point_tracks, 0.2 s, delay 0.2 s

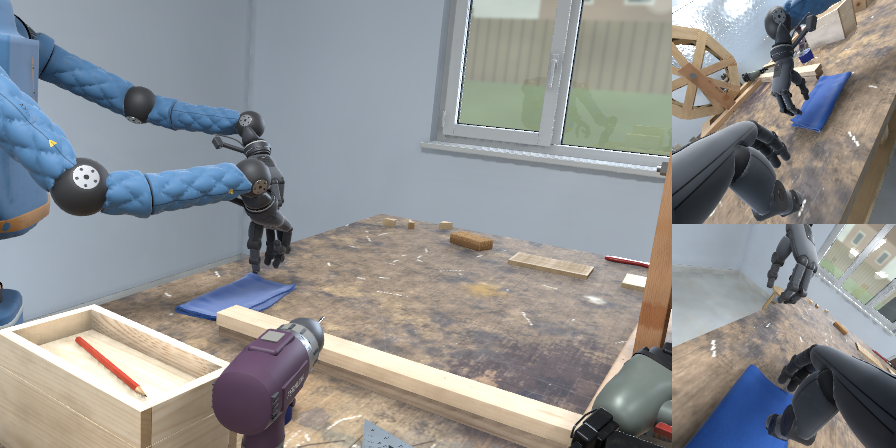R -148 80 1341, -11 96 24, 43 -17 89, 42, tips 17 17 123, 26 76 124, 6 76 124, -13 40 67. L -177 -29 1536, -7 97 22, -58 -22 79, 42, tips 17 -17 123, 26 -76 125, 6 -76 125, -13 -41 67. Camera 453, 7 -97 -22
0: (268.6, 205.5, 1.313)
1: (255.3, 265.1, 1.314)
2: (271.2, 258.5, 1.369)
3: (0.017, 0.017, 0.123)
4: (0.026, 0.076, 0.124)
5: (0.006, 0.076, 0.124)
6: (-0.013, 0.040, 0.067)
10: (262.7, 160.6, 1.510)
11: (254.1, 208.2, 1.561)
12: (266.8, 213.6, 1.512)
13: (0.017, -0.017, 0.123)
14: (0.026, -0.076, 0.125)
15: (0.006, -0.076, 0.125)
16: (-0.013, -0.041, 0.067)

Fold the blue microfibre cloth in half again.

0: (270.0, 201.3, 1.340)
1: (259.1, 260.2, 1.338)
2: (274.6, 253.9, 1.394)
6: (-0.013, 0.041, 0.067)
10: (262.5, 160.4, 1.510)
11: (253.9, 208.1, 1.561)
12: (266.7, 213.4, 1.511)
